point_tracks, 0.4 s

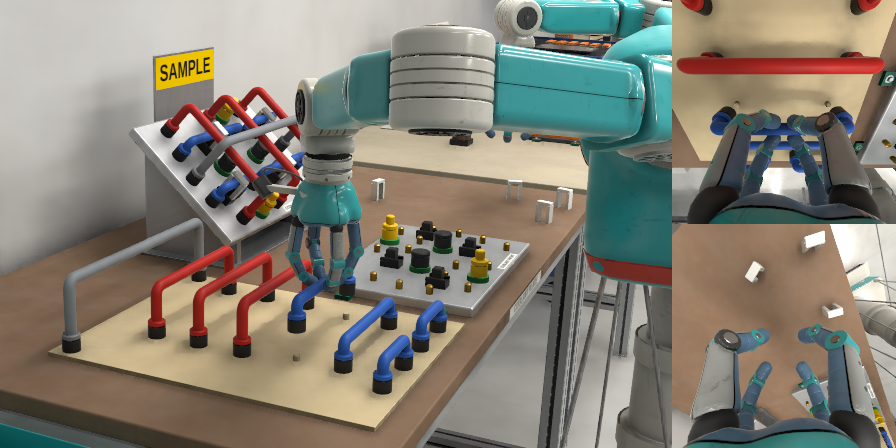R 322 -170 1843, -3 96 28, -19 27 -94, 45, tips 0 -29 123, 29 0 123, 0 30 123, -30 0 123. L -15 67 1216, -3 96 27, -36 -26 89, 15, tips 0 14 121, 14 0 121, 0 -14 121, -15 0 122. Base. Camera 477, 3 -96 -27
0: (512.4, 67.4, 1.810)
1: (507.6, 128.8, 1.874)
2: (506.7, 135.0, 1.812)
3: (0.000, -0.029, 0.123)
4: (0.029, 0.000, 0.123)
5: (0.000, 0.030, 0.123)
6: (-0.030, 0.000, 0.123)
10: (326.0, 183.1, 1.184)
11: (318.2, 273.3, 1.232)
12: (328.2, 282.2, 1.201)
13: (0.000, 0.014, 0.121)
14: (0.014, 0.000, 0.121)
15: (0.000, -0.014, 0.121)
16: (-0.015, 0.000, 0.122)
base: (0.000, 0.000, 0.000)

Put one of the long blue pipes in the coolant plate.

0: (512.3, 67.5, 1.810)
1: (507.4, 128.9, 1.874)
2: (506.5, 135.1, 1.813)
3: (0.000, -0.028, 0.123)
6: (-0.029, 0.000, 0.123)
10: (342.6, 150.1, 1.228)
11: (336.6, 240.1, 1.269)
12: (342.5, 244.6, 1.251)
13: (0.000, -0.008, 0.106)
14: (-0.018, 0.000, 0.096)
15: (0.000, 0.018, 0.095)
16: (0.018, 0.000, 0.095)
